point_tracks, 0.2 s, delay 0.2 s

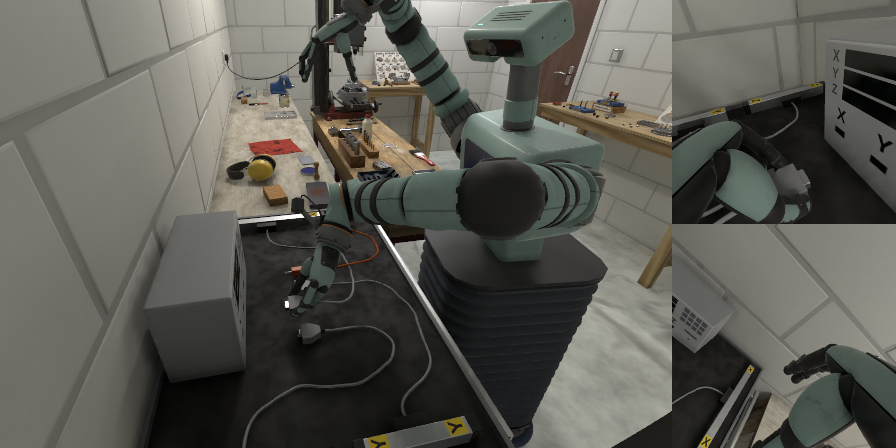R -13 -297 698, 0 86 51, -100 4 -7, 81, tips 13 -10 103, 18 89 104, 3 89 105. L -71 135 592, -59 75 30, -22 -50 84, 15, tips 13 -20 104, 12 -59 105, 6 -37 54. Base. Camera 468, 1 -86 -51
0: (328.0, 5.5, 0.636)
1: (353.2, 75.5, 0.702)
2: (303.5, 76.0, 0.694)
3: (0.013, -0.010, 0.103)
4: (0.018, 0.089, 0.104)
5: (0.003, 0.089, 0.105)
10: (335.0, 251.1, 0.557)
11: (292.4, 295.0, 0.607)
12: (294.7, 309.2, 0.578)
13: (0.013, -0.020, 0.104)
14: (0.012, -0.059, 0.105)
15: (0.006, -0.037, 0.054)
base: (0.000, 0.000, 0.000)

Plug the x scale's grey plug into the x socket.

0: (328.1, 5.5, 0.636)
1: (353.3, 75.5, 0.701)
2: (303.6, 76.0, 0.694)
10: (321.9, 260.8, 0.531)
11: (278.8, 309.0, 0.574)
12: (279.8, 317.8, 0.558)
13: (0.016, -0.037, 0.099)
14: (0.015, -0.042, 0.100)
